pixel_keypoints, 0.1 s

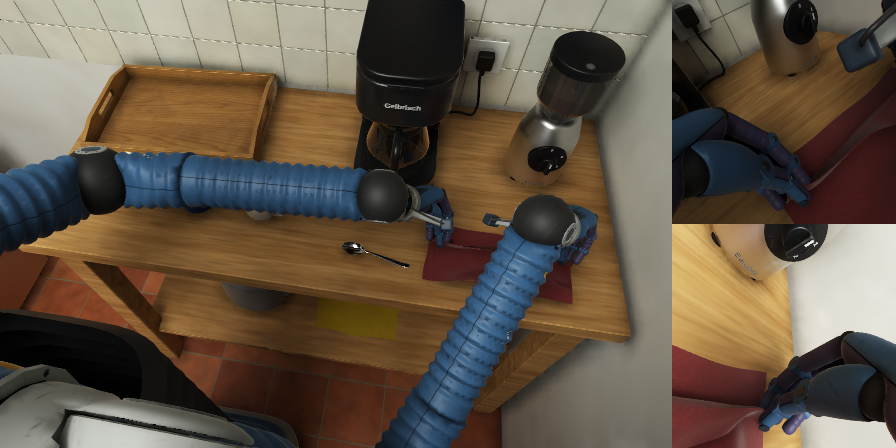R 435 59 891, 31 63 71, 68 -67 30, 0, tips 13 35 144, 23 47 144, 6 43 142, -10 42 138. L 206 29 915, 37 67 64, -44 73 -52, 0, tips 14 -35 144, 23 -46 143, 6 -48 143, -10 -42 138. Camera 1667, -2 -55 -84

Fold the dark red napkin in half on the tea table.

R727480512720549507727536510t502512499i498490496m500497498 L590452510603524508605512509t502486499i497510495m499506496r500500500
